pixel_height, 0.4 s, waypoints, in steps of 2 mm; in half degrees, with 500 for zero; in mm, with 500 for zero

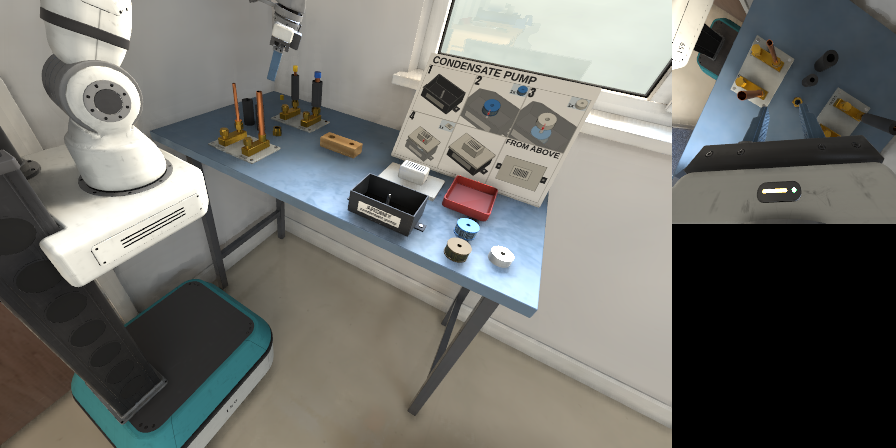R -151 230 885, -30 95 -1, -7 -1 100, 43. Camera 1222, 6 64 76, 100 -9 0

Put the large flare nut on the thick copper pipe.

R275073491503552519501
